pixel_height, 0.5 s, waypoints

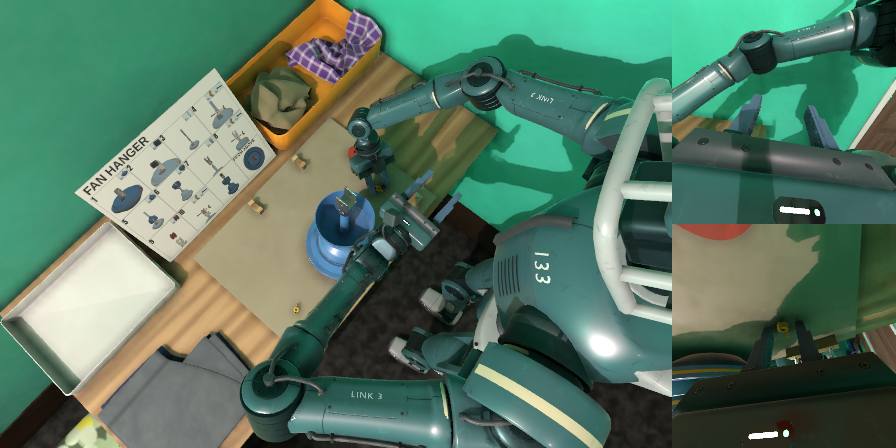R 124 1033 434, 28 84 -46, 86 0 52, 32. L 208 722 303, 70 -8 71, 72 0 -70, 60. Base. Camera 1059, 0 95 30, 100 0 0

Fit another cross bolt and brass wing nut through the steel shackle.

R378186024500501500468 L440186336500500500500
